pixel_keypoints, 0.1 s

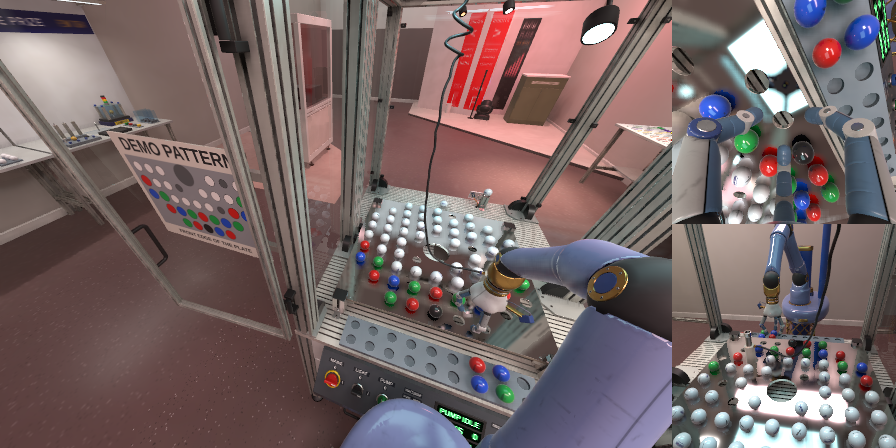R 422 283 688, 1 77 64, -99 12 -12, 55, tips 0 -36 146, 30 18 147, -30 18 146. Base. Head 20 39. Camera 778, 0 -78 -63

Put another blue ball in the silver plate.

R661630431652660437631665437t500500500i500500500m501501500 B500500500 E499500
